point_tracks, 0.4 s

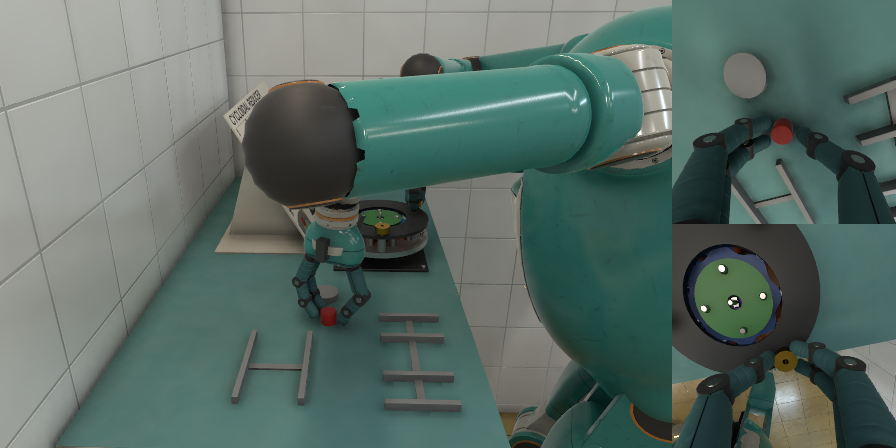R 151 -47 1022, 1 90 43, 18 -43 89, 16, tips 0 -17 145, 12 14 146, -12 17 146. L -9 128 793, -6 90 43, 87 26 -42, 27, tips 0 22 146, 12 -22 146, -12 -22 147. Base. Camera 452, 0 -92 -39
0: (417.1, 137.8, 0.970)
1: (413.2, 202.1, 1.006)
2: (414.2, 194.9, 1.038)
3: (0.000, -0.017, 0.145)
4: (0.012, 0.014, 0.146)
5: (-0.012, 0.017, 0.146)
10: (334.0, 237.2, 0.742)
11: (343.0, 314.0, 0.783)
12: (315.8, 303.7, 0.803)
13: (0.000, 0.022, 0.146)
14: (0.012, -0.022, 0.146)
15: (-0.012, -0.022, 0.147)
base: (0.000, 0.000, 0.000)

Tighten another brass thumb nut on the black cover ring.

0: (420.0, 137.7, 0.970)
1: (421.8, 202.3, 1.004)
2: (407.3, 194.9, 1.037)
3: (0.000, -0.020, 0.145)
4: (0.012, 0.017, 0.146)
5: (-0.012, 0.020, 0.146)
10: (333.7, 237.5, 0.742)
11: (338.9, 312.8, 0.786)
12: (319.3, 305.4, 0.800)
13: (0.000, 0.015, 0.146)
14: (0.012, -0.015, 0.146)
15: (-0.012, -0.014, 0.147)
